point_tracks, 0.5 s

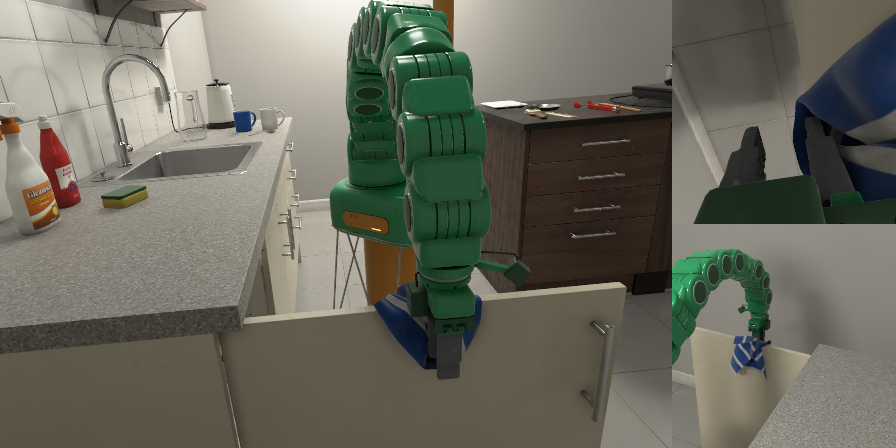R 145 182 611, 7 93 35, -5 -35 93, 35. Camera 1214, -8 -93 -35
0: (443.4, 278.8, 0.569)
1: (448.2, 370.8, 0.586)
2: (437.0, 345.2, 0.637)

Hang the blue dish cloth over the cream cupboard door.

0: (445.2, 271.5, 0.556)
1: (450.1, 365.8, 0.573)
2: (438.4, 340.0, 0.625)
